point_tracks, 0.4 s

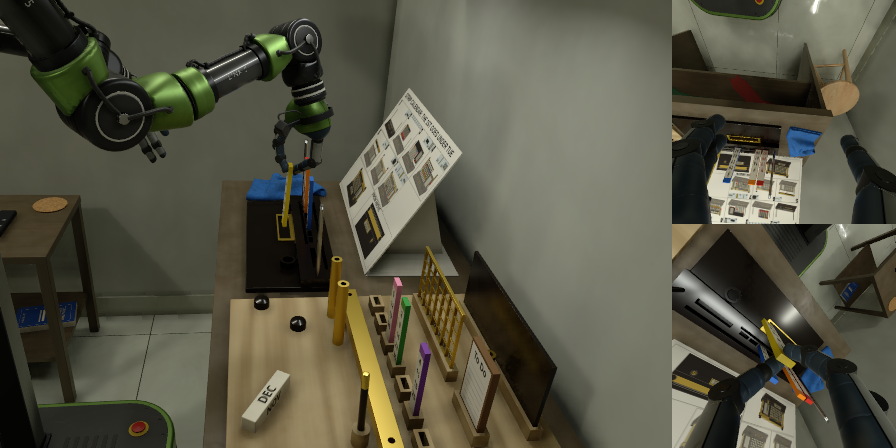R -83 -113 1101, -30 70 65, -79 -56 24, 13, tips 0 -8 145, 12 8 146, -12 38 146. L -383 -180 1239, 41 77 50, -15 -48 86, 126, tips 0 72 146, 12 -71 147, -12 -71 147. Base. Camera 1423, 7 -87 -48
0: (308.9, 113.5, 1.023)
1: (298.8, 169.2, 1.097)
2: (285.5, 159.9, 1.105)
3: (0.000, -0.008, 0.145)
4: (0.012, 0.008, 0.146)
5: (-0.012, 0.038, 0.146)
10: (126.3, 91.4, 1.179)
11: (162.7, 128.8, 1.302)
12: (154.5, 152.6, 1.176)
13: (0.000, 0.072, 0.146)
14: (0.012, -0.071, 0.147)
15: (-0.012, -0.071, 0.147)
base: (0.000, 0.000, 0.000)

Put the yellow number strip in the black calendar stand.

0: (326.5, 108.8, 1.118)
1: (314.9, 158.2, 1.196)
2: (307.4, 153.2, 1.200)
3: (0.000, -0.003, 0.141)
4: (0.012, -0.001, 0.140)
10: (126.4, 91.5, 1.180)
11: (162.8, 128.9, 1.302)
12: (154.6, 152.6, 1.176)
13: (0.000, 0.072, 0.145)
14: (0.012, -0.070, 0.147)
